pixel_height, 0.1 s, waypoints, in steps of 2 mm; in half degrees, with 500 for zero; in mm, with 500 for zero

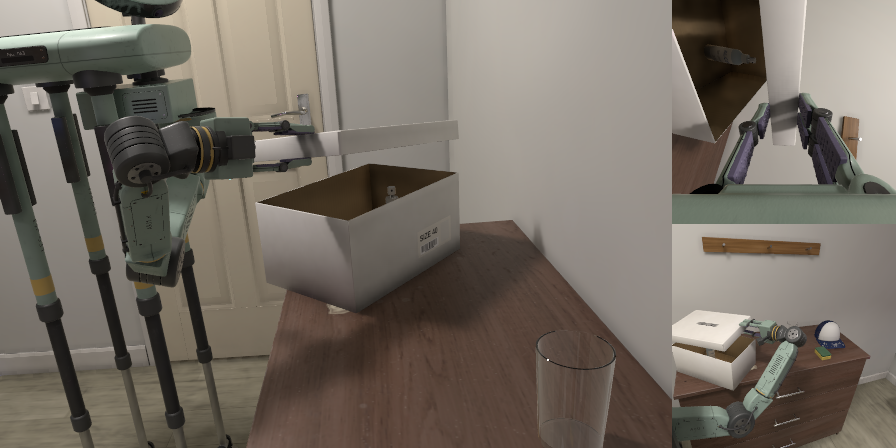R -73 151 839, 79 15 60, 3 -98 21, 35. Camera 1255, -3 32 95, 100 9 0

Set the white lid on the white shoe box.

R300159541501500499465
